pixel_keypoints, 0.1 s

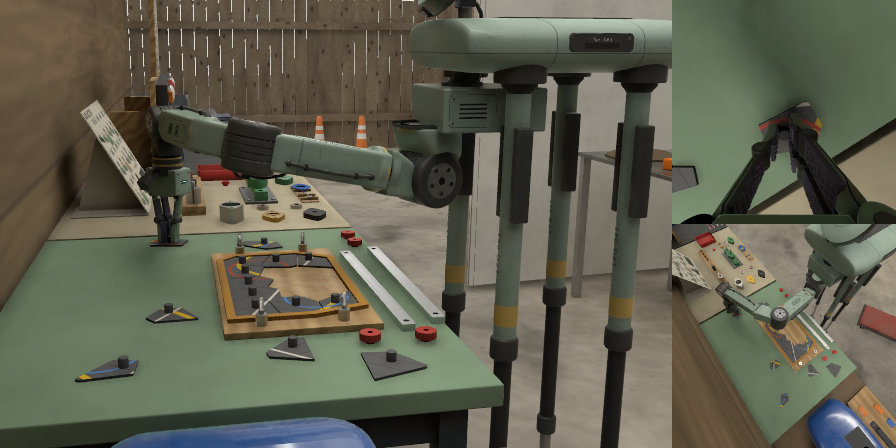R -361 23 1703, 0 97 23, -88 -11 46, 12. Base. Camera 428, 0 -97 -22

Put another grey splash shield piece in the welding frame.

R332431499339512501331510498 B500500500
